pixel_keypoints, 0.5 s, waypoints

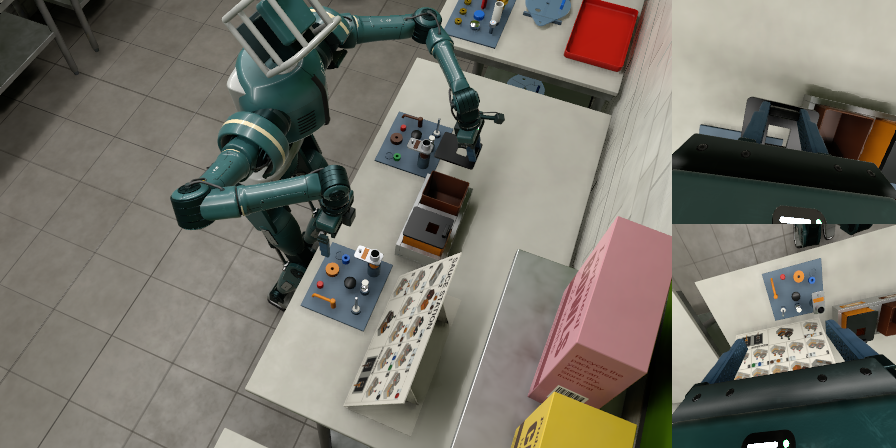R 0 20 1497, 2 51 86, 41 -79 46, 110. L 419 -218 1881, 29 59 76, -40 79 -46, 39. Base. Camera 1679, -2 -51 -86

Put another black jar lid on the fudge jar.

R498471500 L622389476625440478630421476
